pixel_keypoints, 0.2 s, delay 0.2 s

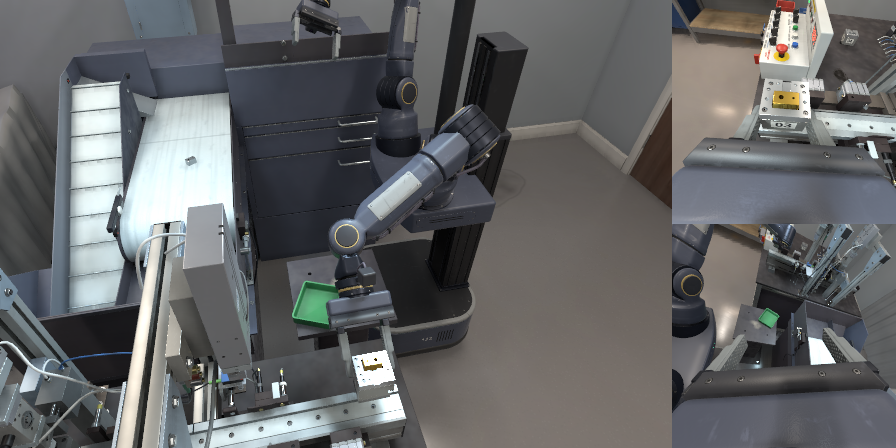R -55 -478 1167, -3 97 -24, -87 -15 -47, 110. L 58 244 738, 17 96 -22, -98 15 -14, 60. Camera 1660, -1 -74 -67

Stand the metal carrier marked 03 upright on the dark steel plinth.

R481180500500248500457224500 L523600518513707520552697514
